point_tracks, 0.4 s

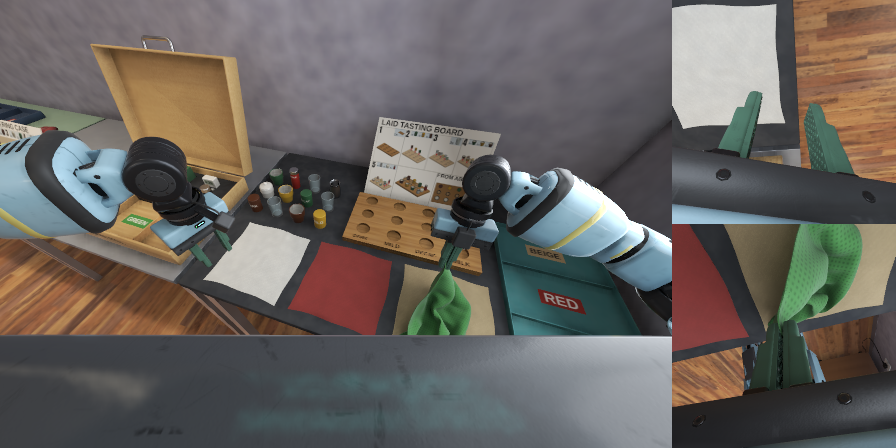R 253 89 517, -8 83 56, 94 25 -24, 2. L -254 61 474, 0 67 75, -59 60 -54, 39. Base. Head 0 49. Camera 1437, 0 -66 -75
0: (465.4, 217.8, 0.450)
1: (439.4, 260.0, 0.520)
2: (449.4, 262.8, 0.515)
10: (187.4, 211.9, 0.385)
11: (202.5, 261.4, 0.458)
12: (227.0, 242.8, 0.490)
base: (0.000, 0.000, 0.000)
head: (0.002, 0.851)

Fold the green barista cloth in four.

0: (475.8, 201.3, 0.383)
1: (440.4, 246.2, 0.465)
2: (450.2, 248.1, 0.464)
10: (187.3, 211.8, 0.384)
11: (202.5, 261.3, 0.458)
12: (226.9, 242.7, 0.490)
